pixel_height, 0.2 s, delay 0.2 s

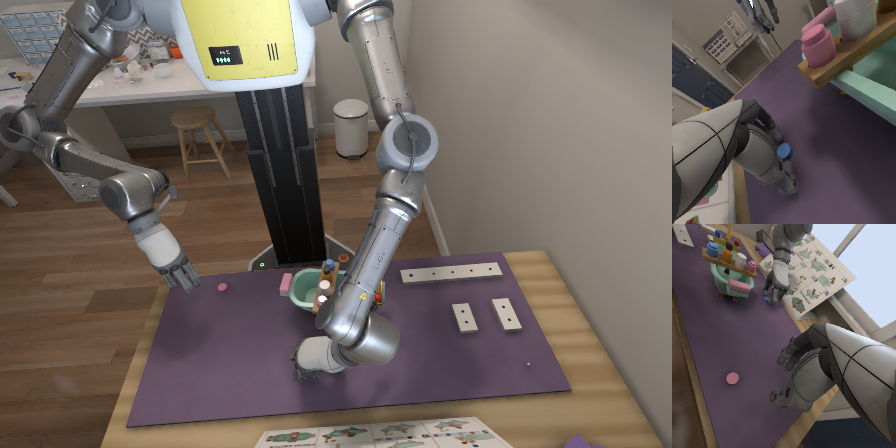R -388 659 478, 0 100 0, 62 0 -78, 39, tips 14 23 134, 26 78 135, 7 79 135, -11 44 71. L -79 769 303, -3 100 0, 99 3 -12, 21, tips 16 -25 122, 17 -77 124, 7 -47 80, -11 -44 71. Base. Camera 780, -4 72 69, 100 5 0

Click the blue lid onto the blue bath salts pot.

R186276121500500500501t500500500m500500500r500500499 L318366009500500500493t501496501i501505500m500500500r500500500 B500500500
